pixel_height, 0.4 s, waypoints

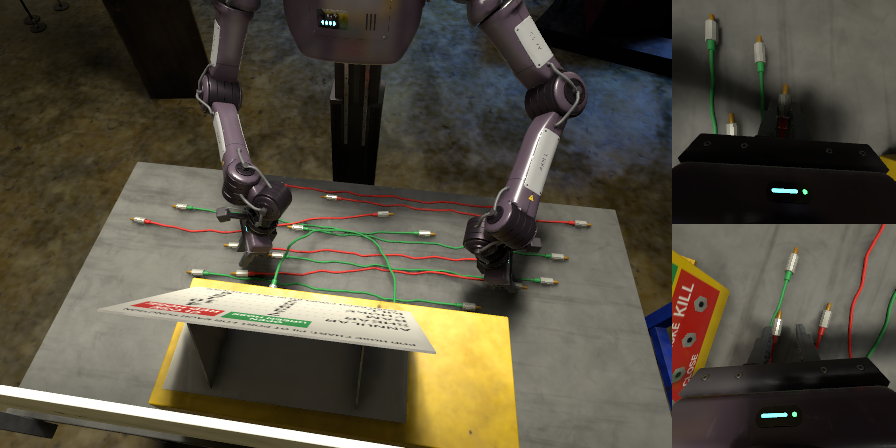R -239 884 485, -46 88 -14, -28 0 96, 31. L 408 918 421, 55 82 -14, -25 0 -97, 16. Base. Camera 956, -1 84 54, 100 1 0

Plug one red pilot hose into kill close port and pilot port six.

R242254073 L493281038500500500484
